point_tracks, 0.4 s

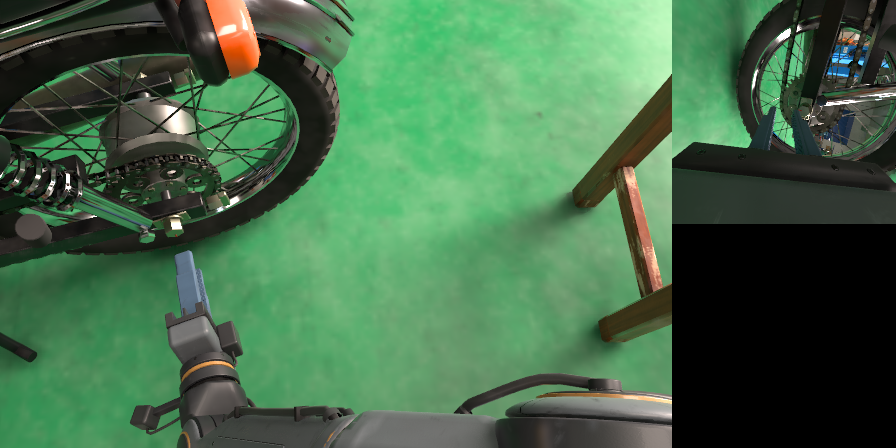R -211 66 748, -32 -66 68, -14 -68 -72, 30. Camera 988, -4 -39 -92
0: (200.2, 336.0, 0.666)
1: (194.0, 279.3, 0.766)
2: (182.1, 257.8, 0.730)

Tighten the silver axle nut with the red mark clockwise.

0: (197.8, 337.8, 0.674)
1: (192.0, 268.6, 0.760)
2: (172.8, 254.6, 0.718)
